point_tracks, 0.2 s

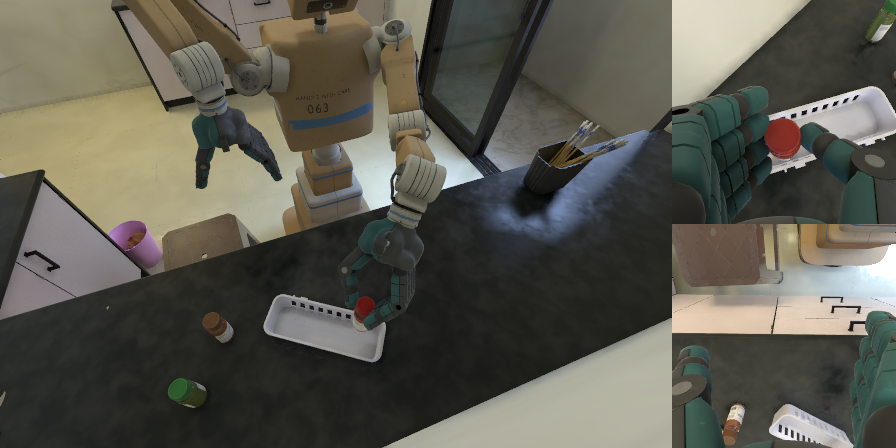R -254 -137 791, 3 60 80, 94 -28 18, 156, tips 0 -96 181, 43 93 184, 14 93 184, -14 93 184, -43 93 184. L 62 160 616, -34 91 22, -86 -40 33, 29, tips 0 29 179, 43 -26 183, 14 -26 183, -14 -26 183, -43 -26 183. Camera 1615, -3 -60 -80
0: (221.9, 131.1, 0.695)
1: (202.0, 178.8, 0.775)
2: (270.2, 161.8, 0.807)
3: (0.000, -0.096, 0.181)
4: (0.043, 0.093, 0.184)
5: (0.014, 0.093, 0.184)
6: (-0.014, 0.093, 0.184)
7: (-0.043, 0.093, 0.184)
10: (388.3, 249.1, 0.590)
11: (354.8, 296.5, 0.624)
12: (376.5, 308.3, 0.608)
13: (0.000, 0.029, 0.179)
14: (0.043, -0.026, 0.183)
15: (0.014, -0.026, 0.183)
16: (-0.014, -0.026, 0.183)
17: (-0.043, -0.026, 0.183)

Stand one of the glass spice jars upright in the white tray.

0: (221.9, 131.0, 0.695)
1: (202.0, 178.7, 0.775)
2: (270.2, 161.8, 0.807)
10: (385.0, 255.6, 0.589)
11: (355.0, 305.0, 0.619)
12: (370.3, 313.3, 0.608)
13: (0.000, 0.005, 0.171)
14: (0.043, -0.015, 0.180)
15: (0.014, -0.014, 0.179)
16: (-0.014, -0.013, 0.179)
17: (-0.043, -0.015, 0.180)
